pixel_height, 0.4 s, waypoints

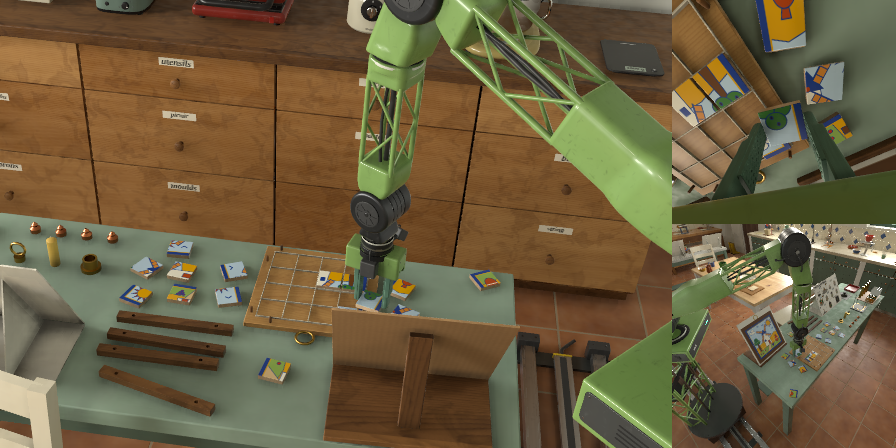R 133 1216 1399, 0 100 0, 91 0 -41, 49. Base. Camera 1262, 3 59 81, 100 -5 0

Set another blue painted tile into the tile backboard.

R351291040499468501494 B500500500
